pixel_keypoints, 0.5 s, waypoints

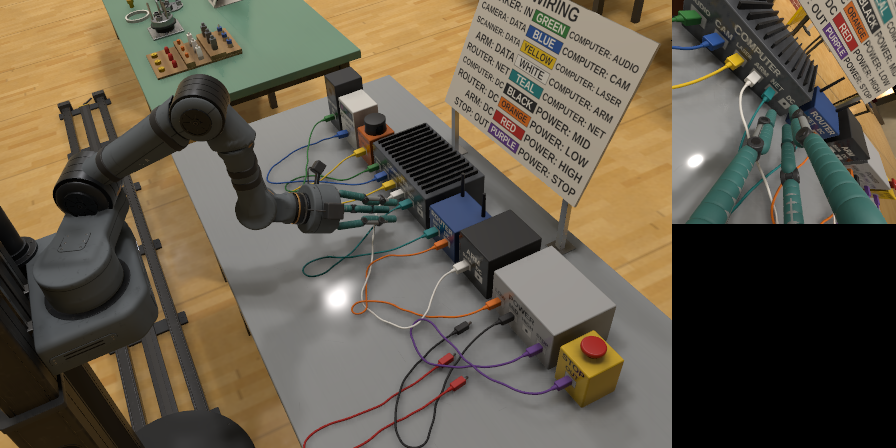R 112 -29 1334, 89 1 46, 27 -81 -51, 25. Base. Camera 963, -12 -73 -67

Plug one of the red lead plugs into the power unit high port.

R509578383558586391566558390 B500500500
